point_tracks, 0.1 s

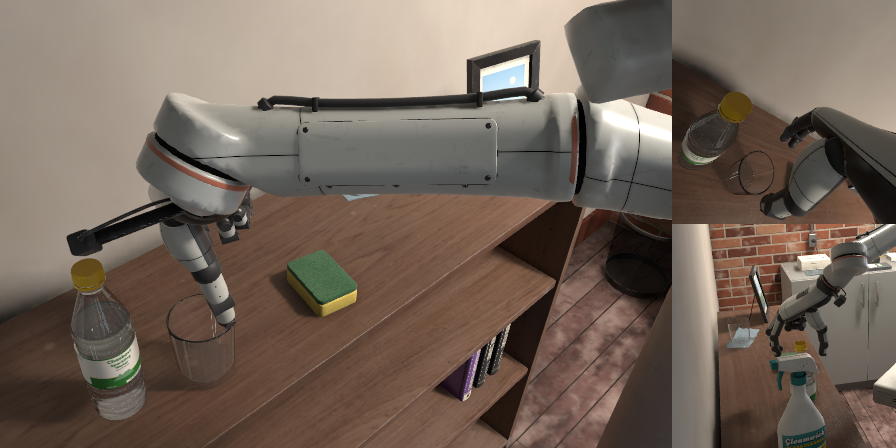R -150 60 791, 11 73 68, -42 -59 70, 102, tips 22 4 177, 34 128 178, 9 128 178, -14 58 93, -30 55 84. Camera 1631, 3 -79 -62
0: (179.8, 197.6, 0.709)
1: (223.0, 309.6, 0.748)
2: (193.3, 242.8, 0.833)
3: (0.022, 0.004, 0.177)
4: (0.034, 0.128, 0.178)
5: (0.009, 0.128, 0.178)
6: (-0.014, 0.058, 0.093)
7: (-0.030, 0.055, 0.084)

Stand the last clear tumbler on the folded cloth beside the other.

0: (165.9, 215.5, 0.698)
1: (212.4, 328.1, 0.736)
2: (181.2, 260.1, 0.821)
5: (0.009, 0.127, 0.178)
7: (-0.030, 0.056, 0.084)
